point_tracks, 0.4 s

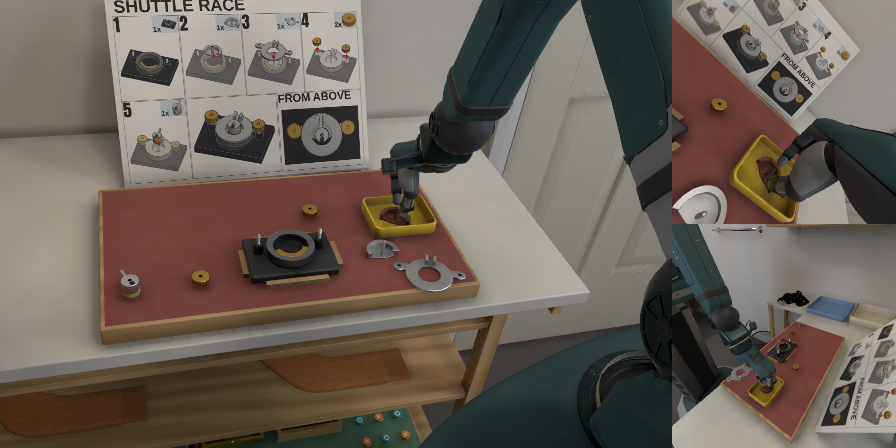R 100 -31 1068, -8 78 62, -21 -62 76, 8, tips 15 31 125, 16 63 125, 6 43 71. Base. Camera 689, 9 -78 -62
0: (411.5, 135.6, 0.993)
1: (402.7, 208.5, 1.057)
2: (397.6, 197.6, 1.078)
3: (0.015, 0.031, 0.125)
4: (0.016, 0.063, 0.125)
5: (0.006, 0.043, 0.071)
base: (0.000, 0.000, 0.000)

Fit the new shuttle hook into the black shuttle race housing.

0: (413.4, 125.3, 0.983)
1: (404.5, 199.6, 1.047)
2: (399.2, 188.7, 1.068)
3: (0.016, 0.031, 0.125)
4: (0.015, 0.064, 0.125)
5: (0.006, 0.043, 0.074)
